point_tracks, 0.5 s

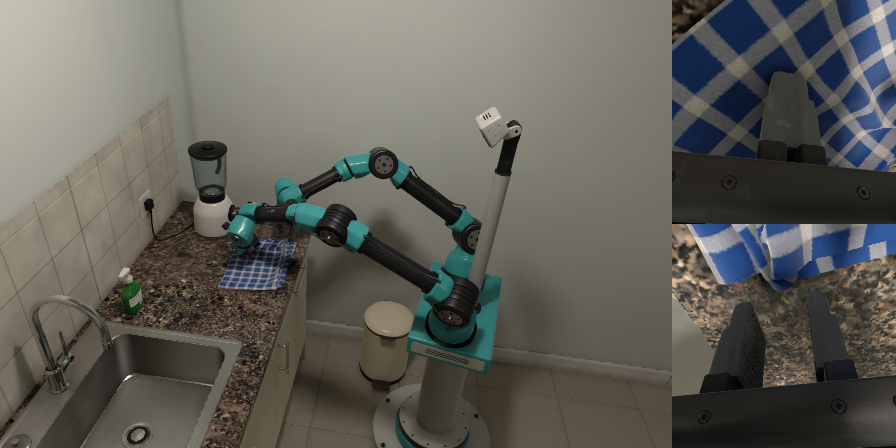R -201 25 2086, -4 83 56, -99 -12 11, 32. L -342 107 1997, -2 45 90, 78 -55 29, 0. Camera 2135, 5 -83 -55
0: (285.1, 204.1, 2.020)
1: (291.7, 230.0, 2.084)
2: (279.2, 228.4, 2.089)
10: (242.7, 237.6, 1.889)
11: (249.3, 249.1, 2.000)
12: (245.0, 252.0, 1.994)

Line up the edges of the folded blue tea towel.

0: (284.8, 208.0, 2.028)
1: (291.9, 233.8, 2.092)
2: (278.5, 232.1, 2.098)
10: (242.8, 237.7, 1.890)
11: (249.3, 249.2, 2.000)
12: (245.0, 252.1, 1.994)
